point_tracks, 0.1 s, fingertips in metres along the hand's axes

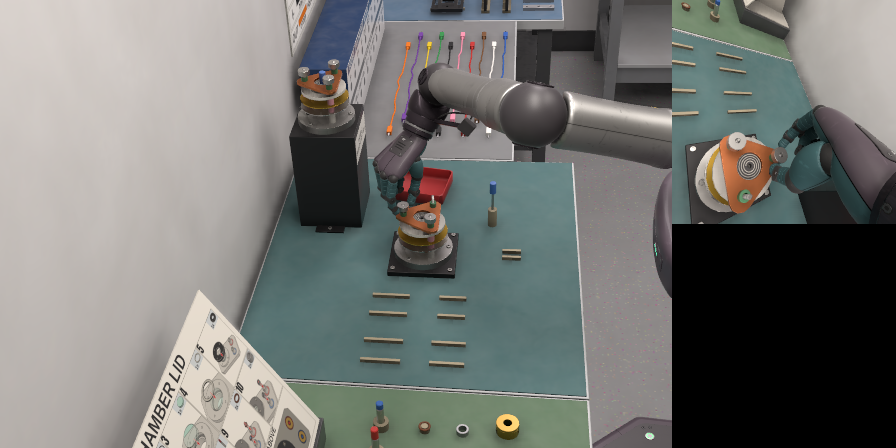R 127 -38 1797, 8 80 59, -78 42 -46, 13, tips 15 27 124, 17 66 126, 7 44 70, -10 42 62, -21 40 56. Base. Camera 1180, -8 -80 -60
0: (399.3, 149.6, 1.725)
1: (408.3, 199.6, 1.804)
2: (395.4, 206.7, 1.789)
3 thumb: (0.015, 0.027, 0.124)
4 index: (0.017, 0.066, 0.126)
5 middle: (0.007, 0.044, 0.070)
6 ring: (-0.010, 0.042, 0.062)
7 little: (-0.021, 0.040, 0.056)
base: (0.000, 0.000, 0.000)

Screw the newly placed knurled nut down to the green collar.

0: (399.2, 149.7, 1.725)
1: (407.0, 200.3, 1.803)
2: (396.6, 206.0, 1.790)
3 thumb: (0.001, 0.032, 0.124)
4 index: (0.029, 0.061, 0.126)
7 little: (-0.021, 0.040, 0.055)
